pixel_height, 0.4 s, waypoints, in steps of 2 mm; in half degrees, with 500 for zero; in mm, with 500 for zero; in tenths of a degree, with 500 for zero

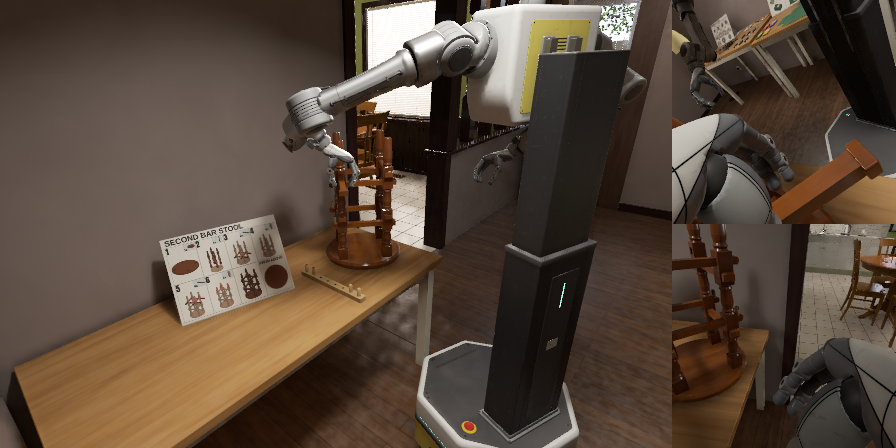R 595 484 1563, -41 86 -30, -59 0 81, 44, tips 14 21 134, 25 81 136, 6 81 135, -12 81 131. L 8 412 1357, 1 100 2, -100 1 -3, 44, tips 14 -20 134, 25 -80 135, 6 -81 135, -11 -81 131. Base. Camera 1411, -2 39 92, 100 4 0

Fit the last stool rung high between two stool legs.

R483179464501501500501t500500500i500500499m501500500 L343193495498501499500t500501499i500500500m500500500r500500500
